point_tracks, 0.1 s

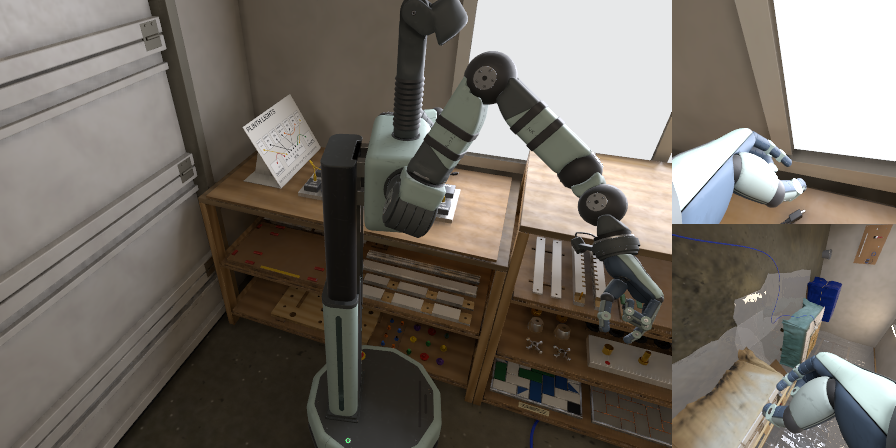R 437 166 680, -48 87 -10, 83 42 -38, 11, tips 12 22 104, 13 56 105, 5 37 62, -8 34 55. L 534 -350 1855, 63 52 58, 28 55 -79, 11, tips 13 -23 105, 13 -56 105, 5 -36 62, -8 -34 55. Base. Camera 996, -3 -81 -58
0: (648.7, 262.1, 0.692)
1: (606.0, 325.0, 0.686)
2: (627.6, 335.3, 0.674)
3: (0.012, 0.022, 0.104)
4: (0.013, 0.056, 0.105)
5: (0.005, 0.037, 0.062)
6: (-0.008, 0.034, 0.055)
10: (447.5, 121.8, 1.785)
11: (462.9, 141.7, 1.843)
12: (459.3, 138.7, 1.867)
13: (0.013, -0.023, 0.105)
14: (0.013, -0.056, 0.105)
15: (0.005, -0.036, 0.062)
16: (-0.008, -0.034, 0.055)
base: (0.000, 0.000, 0.000)

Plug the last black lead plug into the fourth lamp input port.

0: (648.9, 262.2, 0.692)
1: (606.1, 324.9, 0.686)
2: (627.9, 335.3, 0.674)
6: (-0.009, 0.034, 0.055)
10: (443.8, 127.2, 1.812)
11: (459.4, 146.0, 1.872)
12: (455.7, 143.0, 1.896)
13: (0.014, -0.022, 0.104)
